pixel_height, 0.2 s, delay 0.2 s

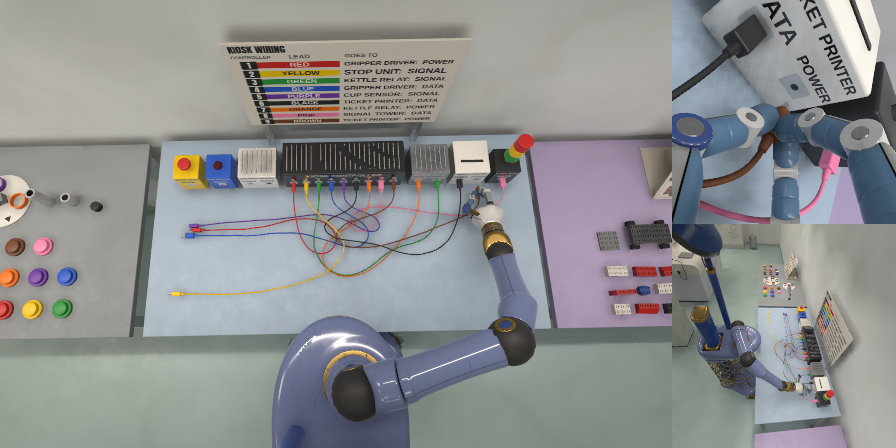R 449 1206 423, 0 45 89, 88 -43 21, 2, tips 0 -13 145, 1 1 140, -10 8 145. Base. Camera 1264, 0 97 26, 100 0 0

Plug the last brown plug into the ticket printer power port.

R478190055500500500498t500512493i501500501m512485490 B500500500
